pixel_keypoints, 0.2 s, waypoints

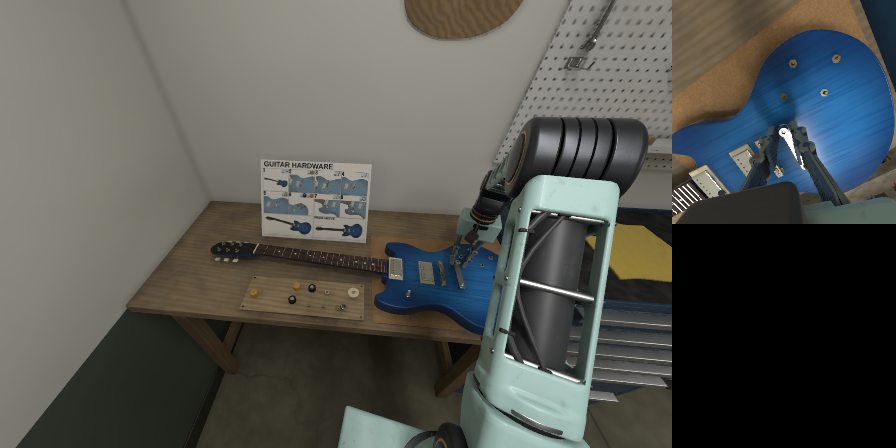R 399 115 767, 1 74 67, 92 26 -30, 22. Base. Head 15 42. Camera 687, 0 -74 -67

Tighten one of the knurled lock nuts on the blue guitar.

R636512501616552491627551509 B500500500
